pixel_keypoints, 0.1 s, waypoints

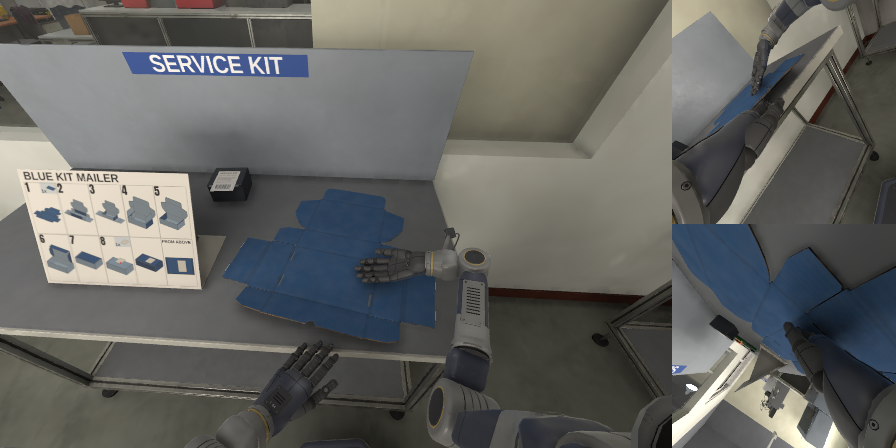R 90 57 678, -89 -44 -13, -38 54 75, 25, tips 55 104 74, 26 141 100, 4 148 108, -17 143 100, -39 120 88. L -62 363 562, 17 53 83, -57 74 -35, 30, tips 55 -104 74, 27 -143 97, 4 -153 102, -18 -145 98, -40 -123 86. Base. Camera 1475, 0 -71 -71

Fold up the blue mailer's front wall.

R573564505539526501529541509t500500500i501503496m500509490r500502498l500503496 L452756501461775499478736503t500500500i500500500m500500500r500500499l500500500 B501499501
